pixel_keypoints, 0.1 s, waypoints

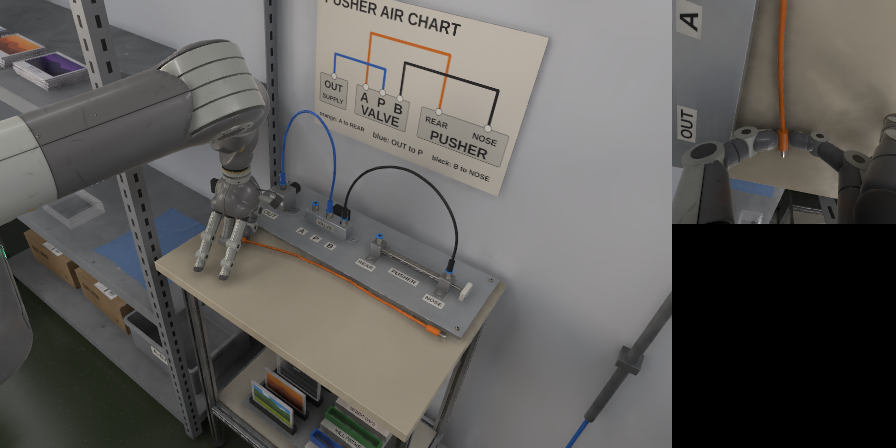R -219 40 1129, -6 79 60, -36 55 -75, 12, tips 0 -19 157, 30 124 157, 0 16 160, -30 125 156. Camera 752, 5 -78 -63

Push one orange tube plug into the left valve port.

R402463501408521498402530503t500503501i500500501m500495500r500500500
